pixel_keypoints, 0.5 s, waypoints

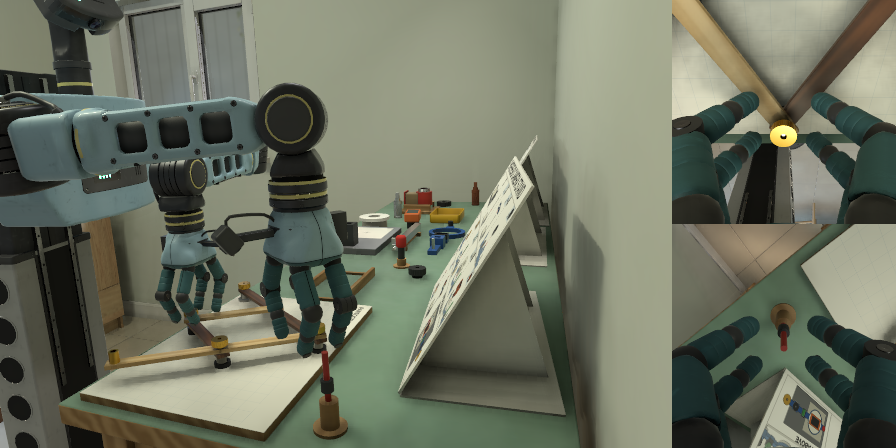R -30 114 517, 5 98 20, -53 -14 83, 35, tips 19 -26 131, 19 26 131, -19 26 131, -19 -27 131. L -229 140 793, 7 98 20, -39 21 -90, 39, tips 18 28 131, 19 -27 131, -19 -27 131, -19 27 131. Base. Camera 326, -5 -98 -20

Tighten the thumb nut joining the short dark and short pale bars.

R464493501483667505460645497i500500500m500500500r500500500 L354520498356633508372619490t500492499i500512498m500512498r500488498 B499500500
